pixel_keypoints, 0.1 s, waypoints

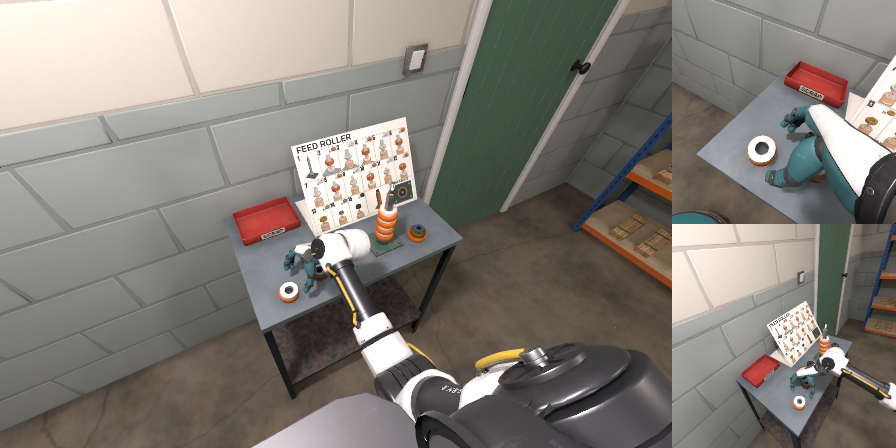R -105 146 813, -34 80 49, -59 -59 55, 75, tips 15 2 124, 24 91 125, 6 92 125, -10 41 66, -22 39 59. Base. Head -26 46. Camera 753, 0 -69 -73

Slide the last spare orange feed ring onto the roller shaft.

R471529498468599495450561501t500499500i500500501m500500500r500500500l500500500 B500500500
